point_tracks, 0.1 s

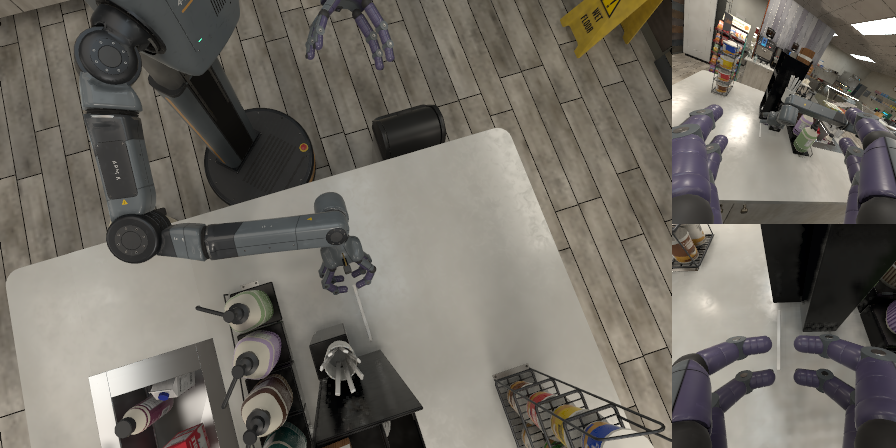R 42 176 1046, 21 78 59, -95 29 -5, 23, tips 22 -22 156, 22 20 155, -22 20 155, -22 -20 155. L 33 -376 799, 7 100 -2, -90 5 -43, 151, tips 22 88 176, 22 -88 176, -22 -88 176, -22 88 176. Camera 1222, 1 -17 -99
0: (341.4, 253.6, 0.975)
1: (356.7, 281.6, 1.048)
2: (342.5, 286.1, 1.045)
3: (0.022, -0.022, 0.156)
4: (0.022, 0.020, 0.155)
5: (-0.022, 0.020, 0.155)
6: (-0.022, -0.020, 0.155)
10: (346.1, -1.2, 0.801)
11: (313.9, 46.4, 0.763)
12: (382.6, 57.9, 0.836)
13: (0.022, 0.088, 0.176)
14: (0.022, -0.088, 0.176)
15: (-0.022, -0.088, 0.176)
16: (-0.022, 0.088, 0.176)

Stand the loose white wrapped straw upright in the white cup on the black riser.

0: (344.5, 261.9, 1.031)
1: (359.1, 288.6, 1.101)
2: (344.9, 293.0, 1.098)
4: (0.022, 0.022, 0.155)
5: (-0.022, 0.022, 0.155)
6: (-0.022, -0.022, 0.156)
10: (346.1, -1.1, 0.801)
11: (313.8, 46.5, 0.763)
12: (382.6, 58.1, 0.836)
